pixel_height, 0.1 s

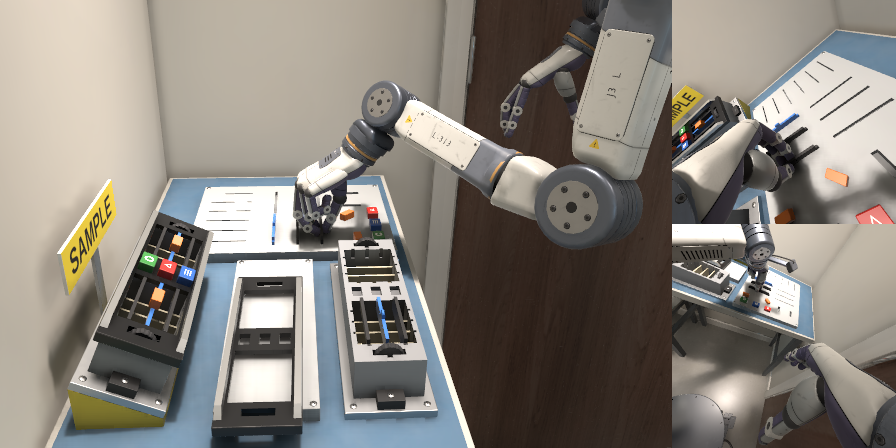R 360 333 1071, 9 98 -18, -97 13 20, 96, tips 15 -12 123, 21 106 124, 4 106 125, -13 107 122, -28 104 102. L -20 456 934, 0 100 0, 100 0 6, 0, tips 15 -40 124, 24 -54 125, 6 -54 125, -10 -40 62, -21 -40 55. Base. Camera 470, 0 44 90, 100 -1 0

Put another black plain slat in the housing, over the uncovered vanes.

R543127138 L320225014500500500501t501489496i499505498m500505498r500500497l500500498 B500500500
